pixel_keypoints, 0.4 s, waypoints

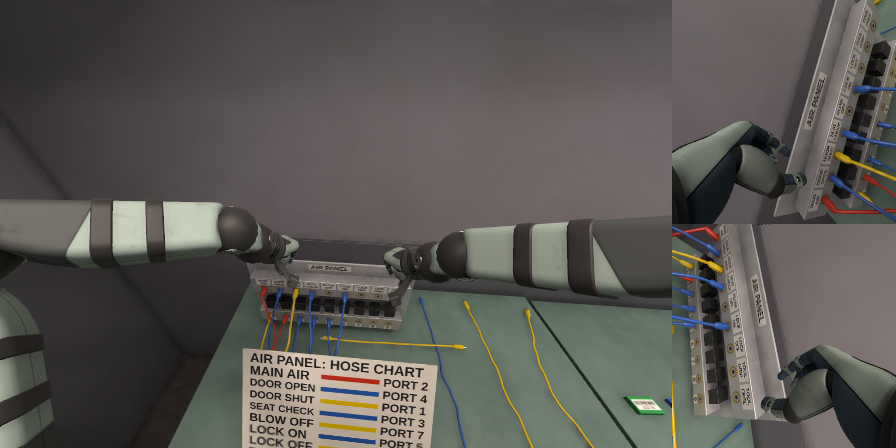R 152 134 569, 20 69 70, -43 -58 69, 17, tips 13 19 104, 13 60 105, 6 37 63, -8 34 56. L -128 106 572, -22 70 68, -41 56 -72, 16, tips 13 -19 105, 13 -59 105, 6 -37 62, -8 -34 56. Base. Camera 1598, 0 -82 -58

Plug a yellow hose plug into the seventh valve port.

R559534499565588494554568503t500500500i500500500m500500500r500500500 L454514498445570494454552503t500499499i500500500m500500499r500501500 B510400499
